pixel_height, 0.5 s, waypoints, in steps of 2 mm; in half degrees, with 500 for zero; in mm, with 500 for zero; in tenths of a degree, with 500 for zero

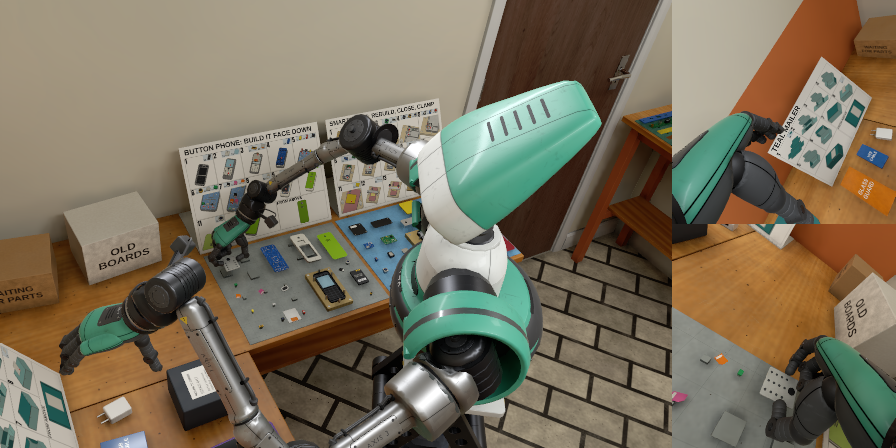R -158 1239 1261, 5 99 -9, -88 0 -48, 20, tips 17 22 107, 17 70 108, 6 44 67, -10 41 60, -21 40 54. L -243 805 600, 0 100 0, 100 0 -9, 96, tips 15 12 123, 21 -106 124, 4 -106 125, -13 -107 122, -28 -104 102. Base. Camera 2098, 7 64 76, 99 -11 0

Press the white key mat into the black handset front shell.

R299275436507501506485t500503499i500496499m500500500r500500500l500500500 L115359646 B500500500
